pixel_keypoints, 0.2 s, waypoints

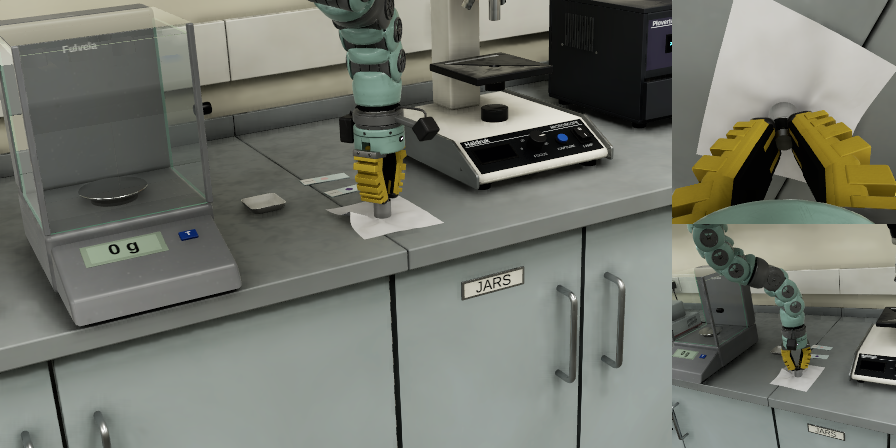R 64 -46 1413, 6 94 34, -56 31 -76, 7. Camera 496, -6 -93 -35

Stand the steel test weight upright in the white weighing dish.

R540315498547437496539443499
